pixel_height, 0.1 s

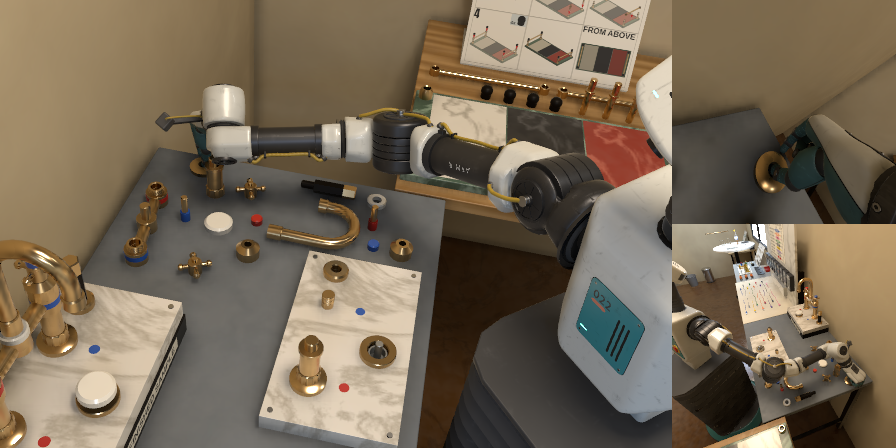R -192 922 1153, -2 100 4, -38 -4 93, 11, tips 16 29 125, 15 66 125, 6 43 75, -9 40 66, -21 39 59. Base. Camera 938, 6 69 73, 100 -8 0

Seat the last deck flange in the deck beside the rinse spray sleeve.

R210155014500508500501t498499501i500501500m500500499r500500500l500500500 B500500500
